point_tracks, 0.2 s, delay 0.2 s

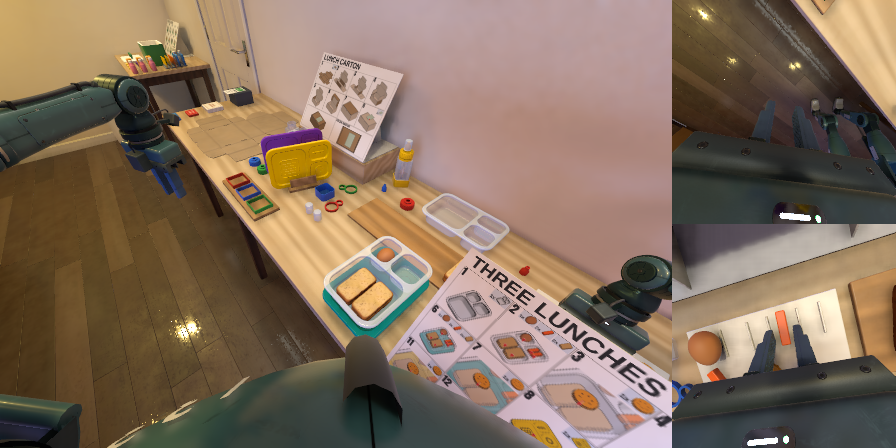R 454 256 508, -34 81 47, -57 -58 59, 26. L -380 -80 590, 0 72 70, 92 27 -28, 26. Base. Head 6 45. Camera 576, 0 -71 -70
0: (609.6, 311.1, 0.452)
1: (571.6, 359.6, 0.495)
2: (546.9, 339.9, 0.522)
10: (147.1, 141.0, 0.506)
11: (180.9, 191.5, 0.584)
12: (166.6, 186.9, 0.596)
base: (0.000, 0.000, 0.000)
head: (0.098, 0.779)

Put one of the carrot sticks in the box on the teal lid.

0: (605.2, 315.7, 0.456)
1: (564.0, 359.8, 0.504)
2: (547.2, 346.2, 0.523)
10: (146.8, 141.0, 0.506)
11: (180.7, 191.5, 0.583)
12: (166.3, 186.9, 0.596)
